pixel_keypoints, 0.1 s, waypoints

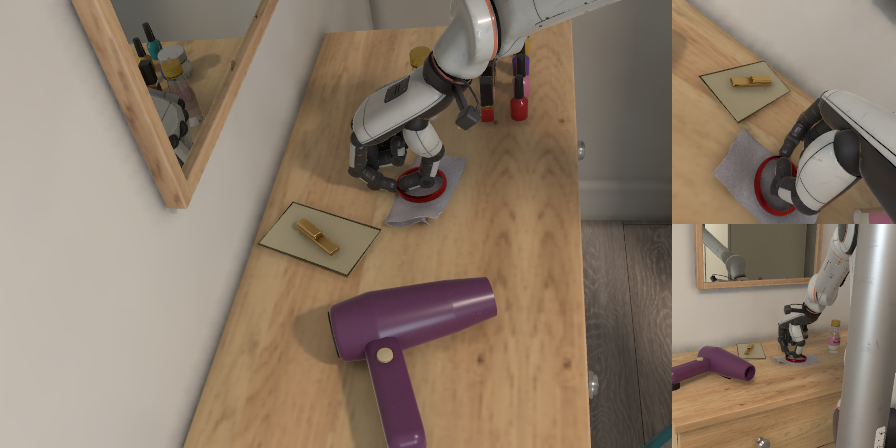R 93 -51 1120, 18 69 70, -96 -3 27, 0, tips 24 55 155, 26 77 157, 9 63 93, -14 60 83, -31 58 75. Camera 1664, -17 -69 -70

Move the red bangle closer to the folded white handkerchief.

R555336489573434489556434491t500502499i500498499m500500501r500500501l501499501
